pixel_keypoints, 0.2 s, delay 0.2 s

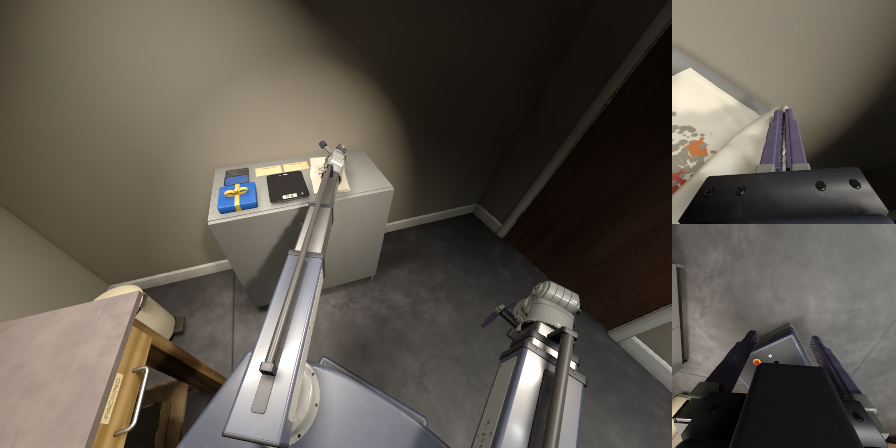R 481 335 661, 0 71 70, 50 61 -62, 80. L 13 -377 1099, 6 -57 82, 60 -63 -49, 3. Camera 1406, 0 -71 -70

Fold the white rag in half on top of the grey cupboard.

R685643500 L489394508493380508492383503
